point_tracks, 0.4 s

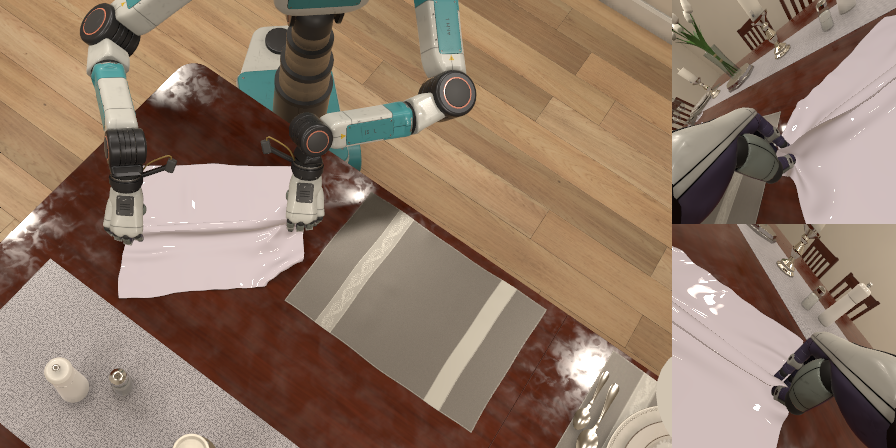R -420 25 1630, -12 41 91, -2 91 -41, 0, tips 14 36 122, 21 51 120, 3 49 124, -13 48 120, -28 50 106. L -90 -4 1646, -12 40 91, 2 -91 40, 0, tips 18 -45 121, 21 -60 122, 4 -50 124, -12 -49 119, -28 -52 107. Camera 1557, 12 -40 -91
0: (129.8, 211.1, 1.521)
1: (137.0, 230.5, 1.634)
2: (135.8, 239.2, 1.626)
3: (0.014, 0.036, 0.122)
4: (0.021, 0.051, 0.120)
5: (0.003, 0.049, 0.124)
6: (-0.013, 0.048, 0.120)
7: (-0.028, 0.050, 0.106)
10: (297.2, 197.1, 1.536)
11: (293.2, 216.9, 1.650)
12: (292.8, 225.4, 1.642)
13: (0.018, -0.045, 0.121)
14: (0.021, -0.060, 0.122)
15: (0.004, -0.050, 0.124)
16: (-0.012, -0.049, 0.119)
17: (-0.028, -0.052, 0.107)

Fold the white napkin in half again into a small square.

0: (127.2, 202.0, 1.497)
1: (134.6, 222.3, 1.610)
2: (133.5, 231.1, 1.602)
3: (0.016, 0.049, 0.117)
4: (0.021, 0.047, 0.118)
5: (0.004, 0.044, 0.121)
10: (297.6, 197.1, 1.523)
11: (293.5, 217.0, 1.636)
12: (293.2, 225.7, 1.628)
13: (0.016, -0.054, 0.118)
14: (0.021, -0.058, 0.122)
15: (0.005, -0.044, 0.122)
